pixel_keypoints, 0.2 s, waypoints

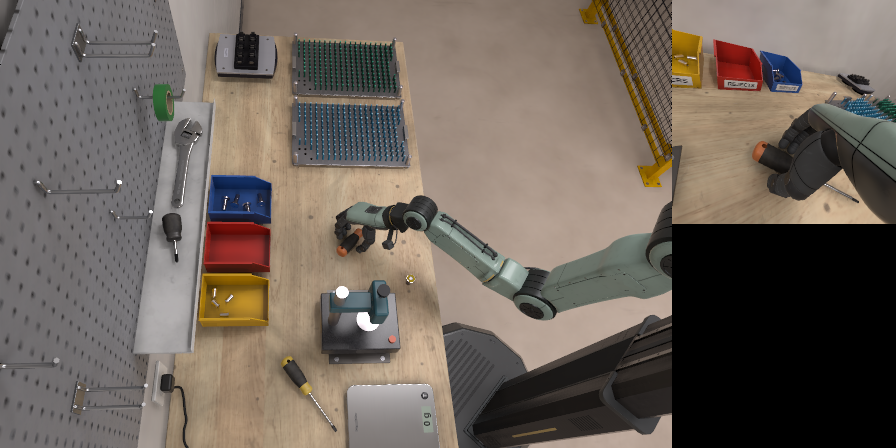R 42 47 1413, -26 60 76, -76 -61 22, 48, tips 20 23 149, 27 89 150, 6 90 150, -16 91 145. Camera 1293, 10 -45 -89

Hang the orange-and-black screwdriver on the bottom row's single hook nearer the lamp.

R526485500521531501508516498t501518497i500490498m500495499r500493500
